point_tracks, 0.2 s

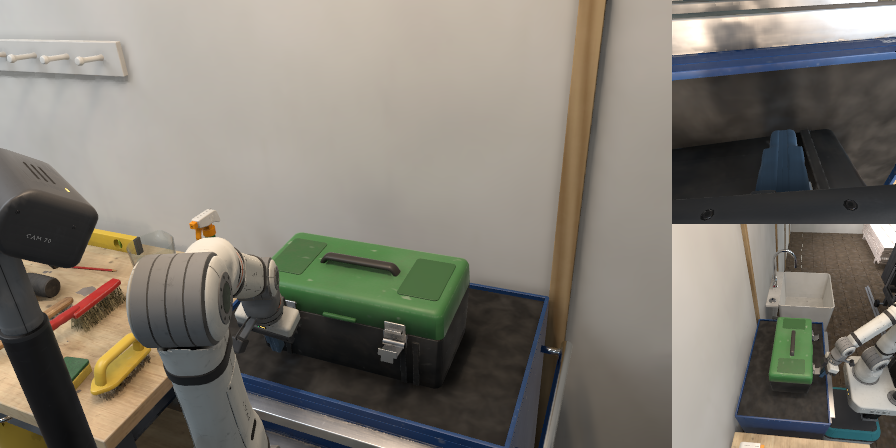R -114 235 1191, 10 64 76, -93 -22 30, 0. Camera 835, -8 -88 -47
0: (265.2, 310.8, 1.100)
1: (281.0, 345.0, 1.188)
2: (271.8, 342.1, 1.194)

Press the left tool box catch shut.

0: (264.5, 302.9, 1.091)
1: (280.5, 337.8, 1.179)
2: (270.9, 334.9, 1.185)
